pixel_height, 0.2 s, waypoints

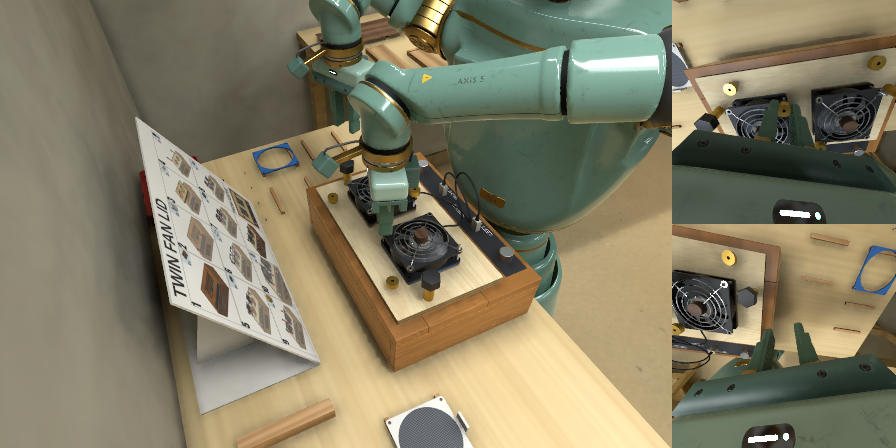R -10 456 710, 0 100 0, -71 0 70, 28. L 43 493 486, 0 100 0, -3 0 100, 17. Base. Camera 660, -5 71 70, 100 6 0

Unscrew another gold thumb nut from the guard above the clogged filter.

R345121204 L383221166500445500483 B500500500
